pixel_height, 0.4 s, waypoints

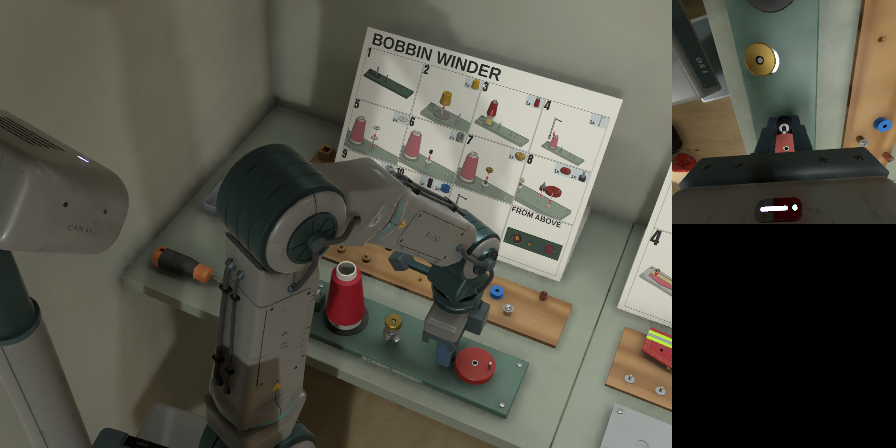R 168 1011 731, 0 100 0, 46 0 89, 21. Base. Camera 1046, 1 72 70, 100 -1 0

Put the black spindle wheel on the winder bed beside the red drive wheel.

R446349034501500501515 B500500500
